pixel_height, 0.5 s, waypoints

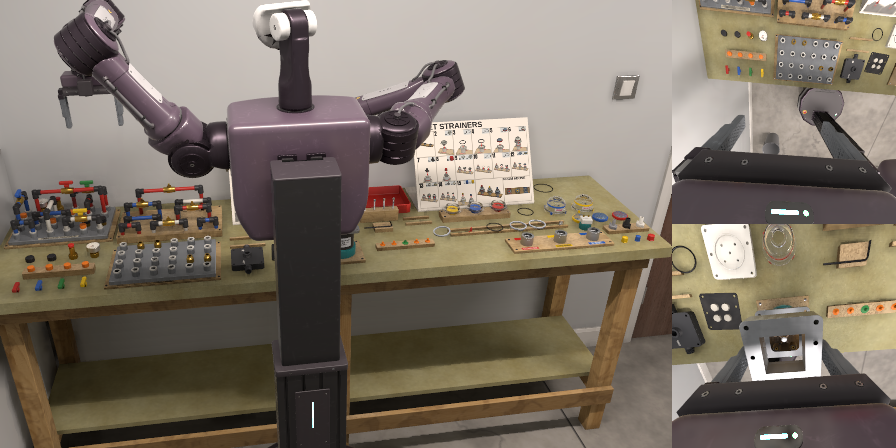R 21 897 1726, 0 100 -1, 99 0 16, 95. L -584 567 1532, 0 100 0, 99 0 16, 110. Base. Camera 1064, 0 49 87, 100 0 0

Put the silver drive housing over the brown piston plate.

R340208155501500500490 L094120496 B500500500
